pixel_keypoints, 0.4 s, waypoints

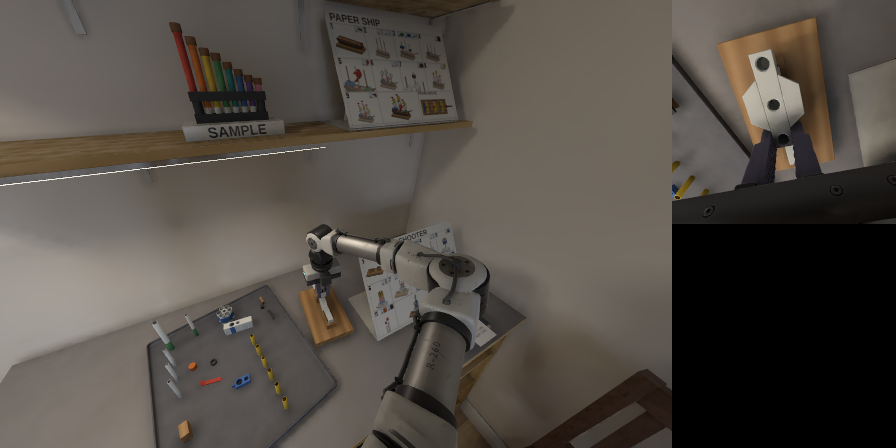R -44 231 754, 0 85 52, 93 -19 32, 18. Base. Head 0 31. Camera 698, 0 -85 -52

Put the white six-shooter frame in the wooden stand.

R485558497479603494493596501 B499500500 E501499
